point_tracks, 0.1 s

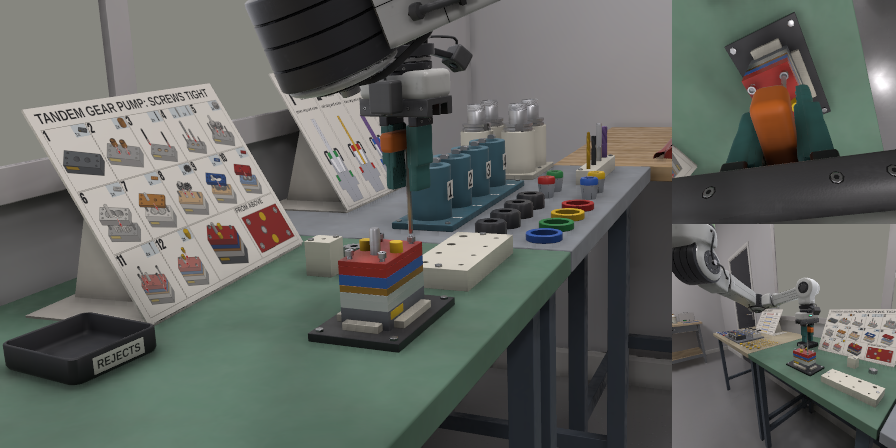R 83 -53 995, 6 98 21, 75 10 -65, 21. Base. Camera 1169, -6 -98 -21
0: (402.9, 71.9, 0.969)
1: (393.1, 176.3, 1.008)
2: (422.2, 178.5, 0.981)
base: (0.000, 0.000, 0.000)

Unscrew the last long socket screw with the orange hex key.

0: (402.8, 67.7, 0.968)
1: (403.2, 172.4, 1.002)
2: (411.8, 174.4, 0.984)
